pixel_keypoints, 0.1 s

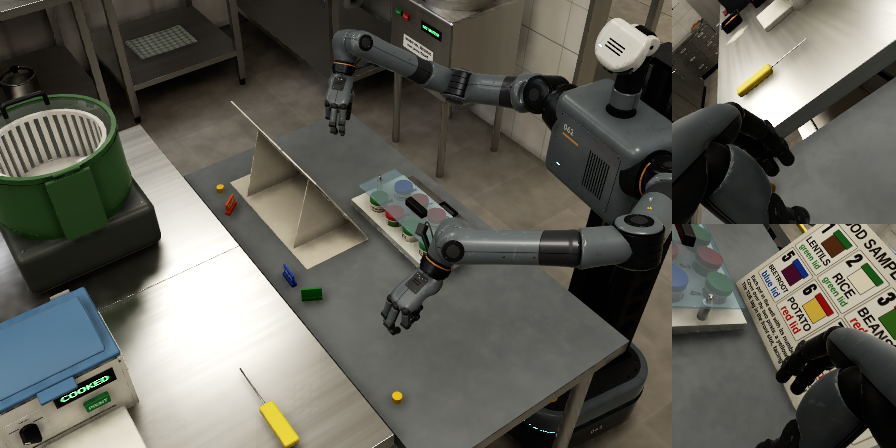R 21 -286 2071, 3 73 69, -33 66 -68, 57, tips 17 9 124, 27 83 124, 6 83 125, -13 40 66. L 146 202 1568, 2 73 69, 81 -42 42, 40, tips 17 -18 123, 26 -75 125, 6 -75 124, -13 -40 66. Base. Camera 1349, -3 -73 -68

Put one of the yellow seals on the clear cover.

R505294500510336502501361499t500500500i500500500m500500500r500500500 L567609478576654480552677477t500500500i500500500m500500500r500500499 B500500500
